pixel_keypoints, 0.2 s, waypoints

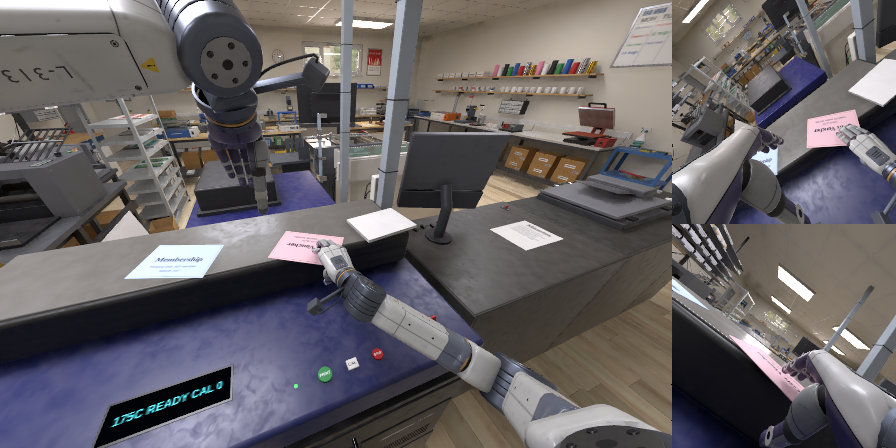R -44 121 663, -30 29 91, -32 -93 19, 86, tips 15 -4 125, 21 95 127, 4 99 125, -12 99 122, -28 99 105. L -133 -56 392, 0 85 53, 34 50 -80, 96, tips 15 12 123, 21 -106 124, 4 -106 125, -13 -107 122, -28 -104 102. Base. Head -20 32. Camera 446, 0 -85 -53

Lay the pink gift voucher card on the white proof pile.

R491556487486584500479536493t500503500i500501498m500496500r500496500l500498501 L409338500 B500500500 E499500
